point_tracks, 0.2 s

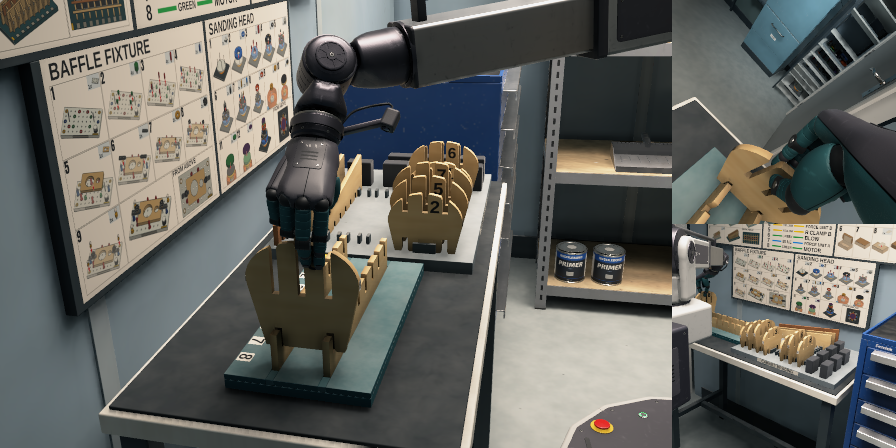R -25 37 851, -5 93 36, -16 35 -92, 3, tips 15 39 121, 23 58 122, 6 55 122, -8 28 64, -17 31 57. Base. Camera 518, -4 -93 -36
0: (317.7, 156.6, 0.808)
1: (315.4, 250.0, 0.862)
2: (311.8, 257.5, 0.841)
3: (0.015, 0.039, 0.121)
4: (0.023, 0.058, 0.122)
5: (0.006, 0.055, 0.122)
6: (-0.008, 0.028, 0.064)
7: (-0.017, 0.031, 0.057)
base: (0.000, 0.000, 0.000)

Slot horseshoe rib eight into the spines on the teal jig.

0: (317.8, 159.5, 0.809)
1: (315.2, 253.1, 0.862)
2: (312.1, 259.7, 0.843)
3: (0.015, 0.055, 0.114)
4: (0.022, 0.051, 0.120)
5: (0.005, 0.046, 0.117)
6: (-0.008, 0.029, 0.063)
